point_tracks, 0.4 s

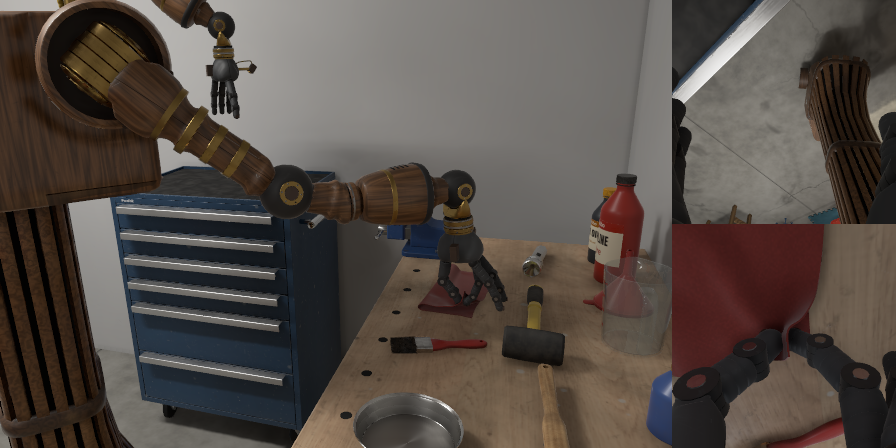R 267 154 1158, 12 96 26, 90 0 -43, 0, tips 0 -9 146, 23 78 145, 0 6 148, -23 78 145. L -313 -330 1609, 3 95 30, 45 25 -86, 126, tips 0 76 145, 23 -74 147, 0 -74 147, -23 -74 147. Camera 534, -3 -95 -30
0: (458.7, 242.0, 1.127)
1: (457.5, 296.1, 1.162)
2: (467.0, 296.6, 1.153)
3: (0.000, -0.009, 0.146)
4: (0.023, 0.078, 0.145)
5: (0.000, 0.006, 0.148)
6: (-0.023, 0.078, 0.145)
10: (223.9, 67.3, 1.573)
11: (235.1, 112.0, 1.547)
12: (220.8, 108.1, 1.672)
13: (0.000, 0.076, 0.145)
14: (0.023, -0.074, 0.147)
15: (0.000, -0.074, 0.147)
16: (-0.023, -0.074, 0.147)

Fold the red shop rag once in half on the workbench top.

0: (460.3, 241.7, 1.119)
1: (452.2, 295.6, 1.161)
2: (475.7, 297.1, 1.140)
3: (0.000, -0.029, 0.145)
4: (0.023, 0.097, 0.134)
5: (0.000, 0.026, 0.146)
6: (-0.023, 0.097, 0.134)
10: (224.0, 67.3, 1.573)
11: (235.1, 112.1, 1.547)
12: (220.9, 108.2, 1.672)
